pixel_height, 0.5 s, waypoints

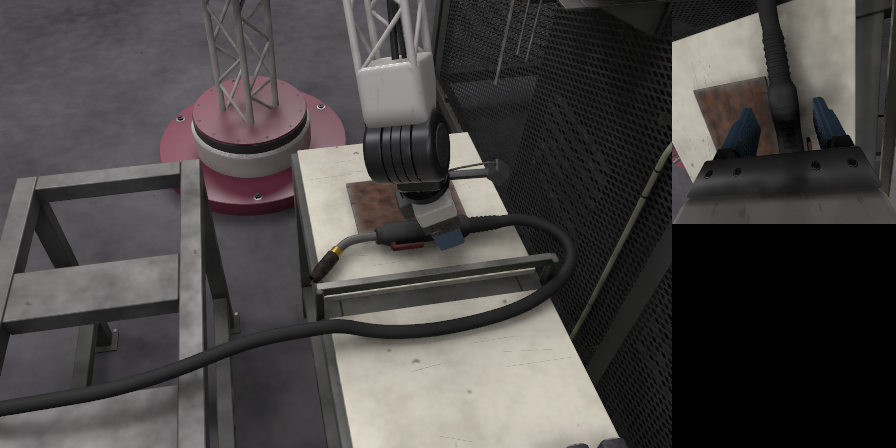R 163 685 650, 38 91 17, 16 12 -98, 66. Camera 736, 0 73 68, 100 0 0

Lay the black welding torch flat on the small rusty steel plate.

R441226035500500500486
